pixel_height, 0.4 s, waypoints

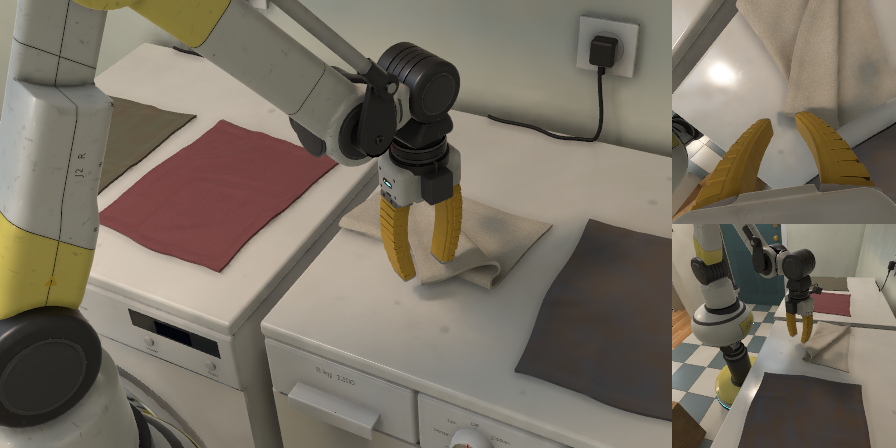R 43 790 911, 0 100 0, 88 0 48, 36. Camera 830, -5 62 78, 100 8 0

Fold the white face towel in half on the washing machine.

R423282007500499500487
